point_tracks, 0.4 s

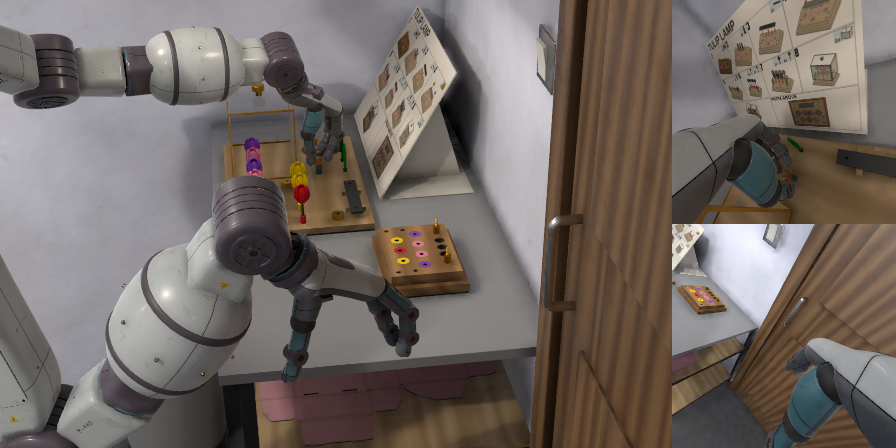R 11 158 1371, 3 87 49, 90 -23 36, 119, tips 21 -13 152, 30 130 154, 6 130 155. L -38 -145 2310, -8 89 45, -62 31 -72, 19, tips 22 -39 154, 33 -79 154, 9 -78 155. Base. Camera 1068, -3 -87 -49
0: (341.3, 268.5, 1.312)
1: (292.1, 367.8, 1.347)
2: (394.5, 336.6, 1.396)
3: (0.021, -0.013, 0.152)
4: (0.030, 0.130, 0.154)
5: (0.006, 0.130, 0.155)
10: (321.2, 98.2, 2.256)
11: (310.6, 155.2, 2.296)
12: (322.7, 150.2, 2.324)
13: (0.022, -0.039, 0.154)
14: (0.033, -0.079, 0.154)
15: (0.009, -0.078, 0.155)
base: (0.000, 0.000, 0.000)

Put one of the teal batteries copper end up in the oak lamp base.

0: (341.3, 268.5, 1.312)
1: (292.1, 367.9, 1.346)
2: (394.5, 336.6, 1.396)
10: (321.1, 101.2, 2.258)
11: (313.1, 157.3, 2.304)
12: (320.9, 154.0, 2.322)
13: (0.021, -0.047, 0.154)
14: (0.033, -0.072, 0.154)
15: (0.009, -0.070, 0.155)
